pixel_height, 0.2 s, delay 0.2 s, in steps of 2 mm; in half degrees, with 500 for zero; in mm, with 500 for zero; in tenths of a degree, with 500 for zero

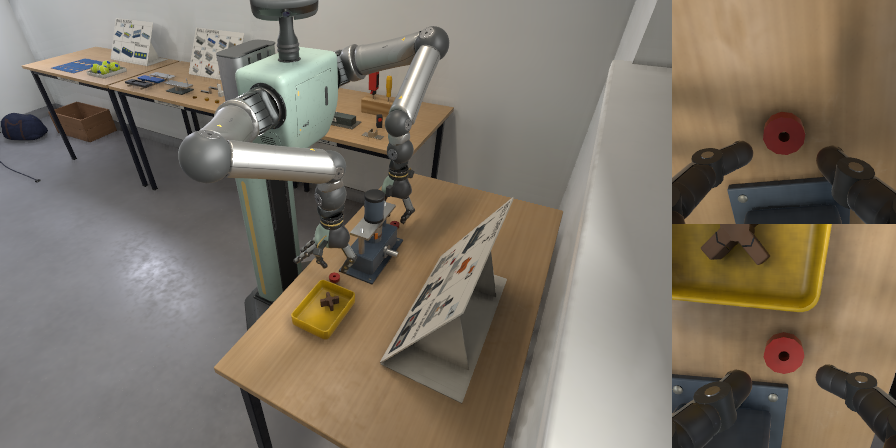R -27 769 825, 1 100 0, -94 1 35, 40, tips 0 -30 145, 23 102 129, 0 28 147, -23 102 129. L 170 776 1062, 0 100 -1, 76 0 -65, 40, tips 0 30 145, 23 -103 129, 0 -27 147, -23 -100 131. Base. Camera 1625, -2 60 80, 100 3 0

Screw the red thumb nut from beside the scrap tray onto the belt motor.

R333273412500500500500t500500500i500499501m500500500r500500500 L394222410500500500501t500500500i500500500m500500500r500497497
